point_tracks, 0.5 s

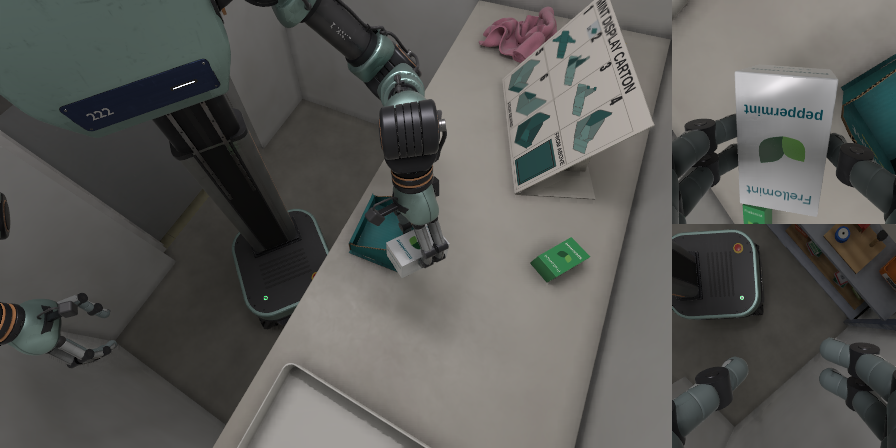R -444 202 638, 32 34 88, 36 82 -44, 49, tips 0 -34 145, 12 33 146, -12 32 146. L 147 37 604, 22 68 70, -37 -60 70, 52, tips 0 35 145, 12 -34 146, -12 -34 147. Base. Camera 796, -10 -44 -89
0: (30.7, 324.7, 0.532)
1: (100.7, 312.1, 0.653)
2: (102.4, 347.1, 0.623)
3: (0.000, -0.034, 0.145)
4: (0.012, 0.033, 0.146)
5: (-0.012, 0.032, 0.146)
10: (412.7, 194.0, 0.520)
11: (406.1, 231.0, 0.629)
12: (427.8, 256.9, 0.578)
13: (0.000, 0.035, 0.145)
14: (0.012, -0.034, 0.146)
15: (-0.012, -0.034, 0.147)
base: (0.000, 0.000, 0.000)

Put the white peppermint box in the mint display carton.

0: (31.0, 324.4, 0.532)
1: (100.9, 311.7, 0.653)
2: (102.7, 347.1, 0.622)
5: (-0.012, 0.034, 0.146)
10: (397.2, 179.5, 0.531)
11: (394.8, 219.8, 0.636)
12: (413.3, 237.9, 0.598)
13: (0.000, 0.021, 0.142)
14: (0.012, -0.024, 0.144)
15: (-0.012, -0.024, 0.144)
